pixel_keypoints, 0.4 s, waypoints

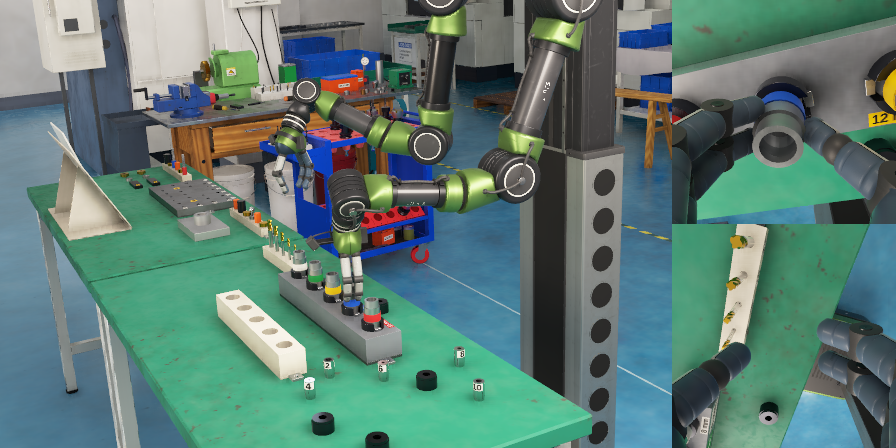R -110 -102 2332, 6 95 29, 69 -25 68, 42, tips 0 -30 145, 12 29 147, -12 29 147. L 31 138 1856, 7 96 27, -13 -25 96, 22, tips 0 19 145, 12 -20 146, -12 -21 147. Base. Camera 781, -6 -95 -29

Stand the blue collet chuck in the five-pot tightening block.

R454373500447445499467436501t500500500i500501500m500500500 L510517501513597497515604504t500499500i500502499m500501499 B500500500
